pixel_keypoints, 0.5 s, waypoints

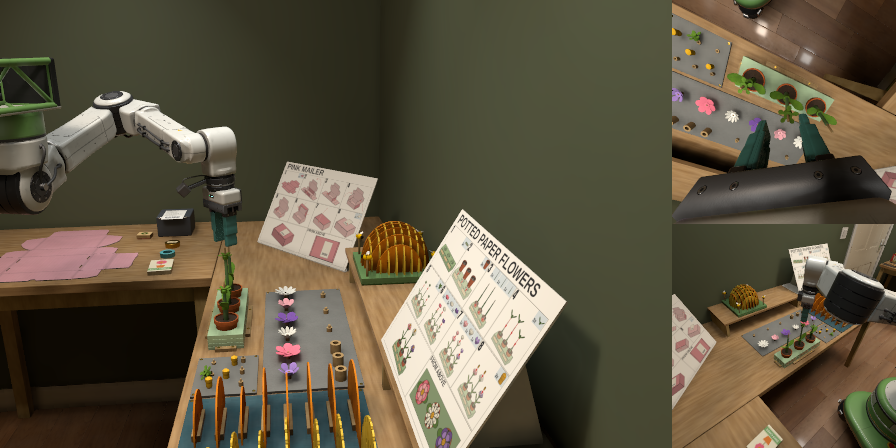R -263 34 1426, 3 95 30, -65 -21 73, 41. Base. Camera 1445, -1 -96 -29

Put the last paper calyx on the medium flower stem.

R383465424400546430387535434 B500500500
